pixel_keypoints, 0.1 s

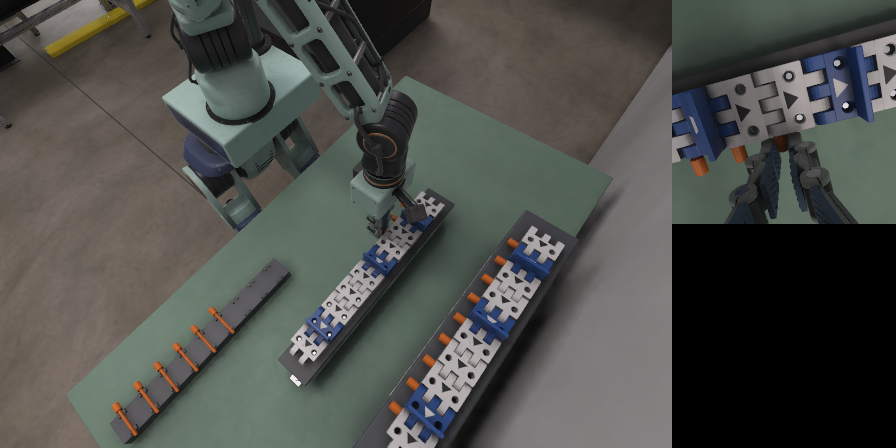R 86 4 700, 7 46 88, -66 69 -31, 10. Base. Camera 708, -8 -47 -88

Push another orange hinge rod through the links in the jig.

R545454499546497497540507501 B500500500
